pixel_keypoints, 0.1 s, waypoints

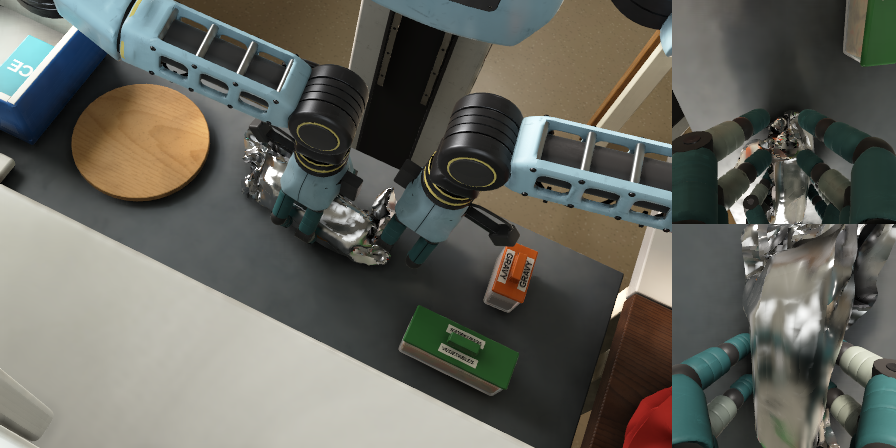R -31 -18 913, -11 43 90, 53 -74 42, 44, tips 19 -29 131, 19 31 131, -19 29 131, -19 -30 131. L 86 12 851, -20 39 90, -52 73 -43, 20, tips 18 18 131, 19 -18 131, -19 -18 131, -19 18 131. Base. Camera 834, 11 -43 -90

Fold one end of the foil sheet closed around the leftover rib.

R483405500464499503485456497t500506499i500488498m500491499r500511498 L604443506547514503564477504t500500500i500500500r500500500 B500500500
